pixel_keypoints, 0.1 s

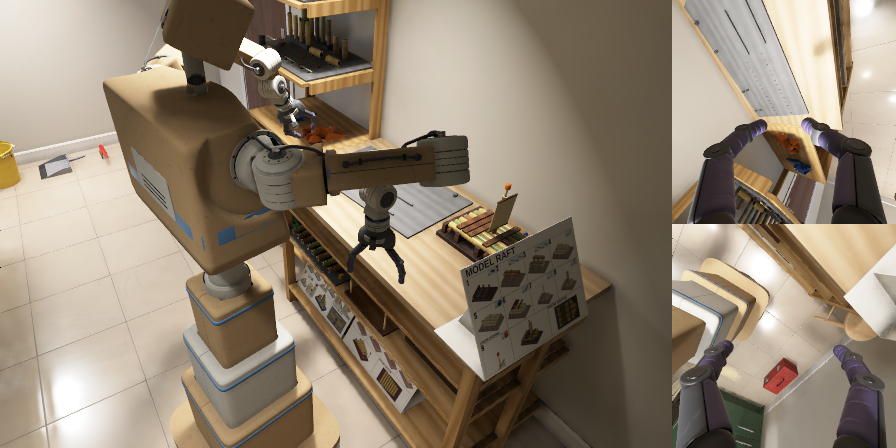R 102 126 1174, 3 83 56, 93 18 -31, 119, tips 0 -68 146, 0 67 147. L -106 -324 1592, 37 40 84, -86 49 15, 40, tips 0 29 146, 0 -28 147. Base. Camera 1010, 1 -80 -60

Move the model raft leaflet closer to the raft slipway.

R539515500511563501566580499t500500500i500500500 L453329500460368500477352499t500500500i500500500 B501500494
